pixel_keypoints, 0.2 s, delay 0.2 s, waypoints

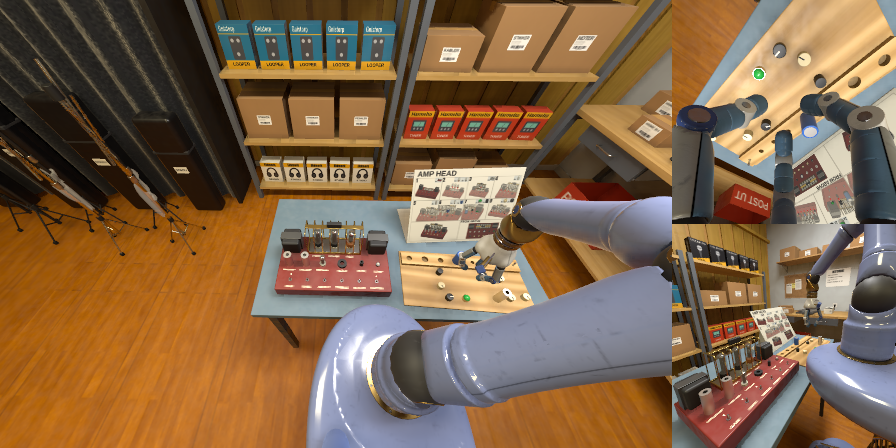R 412 133 663, 0 61 79, -19 -77 60, 34, tips 0 -25 146, 22 12 146, -22 12 146. Base. Head 0 52. Camera 793, 0 -61 -79

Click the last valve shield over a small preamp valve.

R699546502676587506666567498t500500500i499500500m501500500 B500501500 E498500
